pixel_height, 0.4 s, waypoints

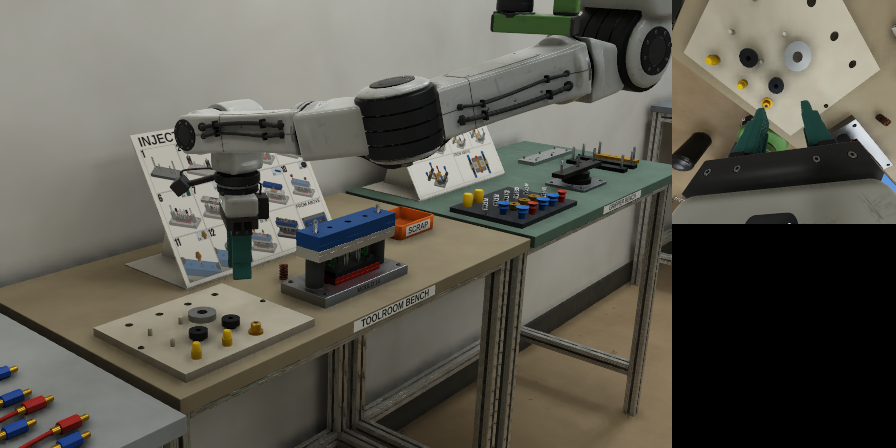R -145 456 1240, 1 100 0, -25 0 97, 47. Base. Camera 570, 1 30 96, 100 -2 0

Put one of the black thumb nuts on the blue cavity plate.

R230300059500506500500 B500500500
